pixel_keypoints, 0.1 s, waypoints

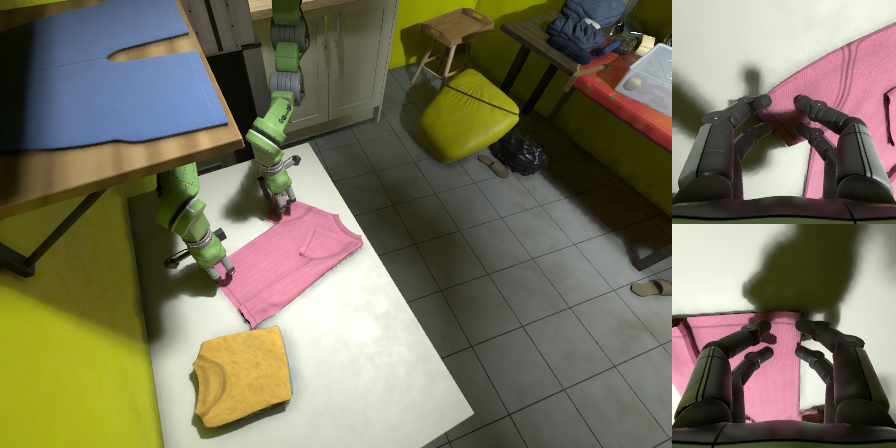R -311 114 829, -2 55 84, -66 -64 40, 26, tips 18 -21 146, 18 21 147, -18 21 147, -18 -21 147. L -172 -69 951, -2 54 84, 66 64 -40, 28, tips 18 22 147, 18 -22 147, -18 -22 146, -18 22 147. Base. Camera 792, 2 -55 -84

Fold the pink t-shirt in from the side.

R370534519388574518382559514t500500500i500500500m500499500r500501500 L438431518448476518441465514t500500500i500500500m500500500r500500500 B500500500
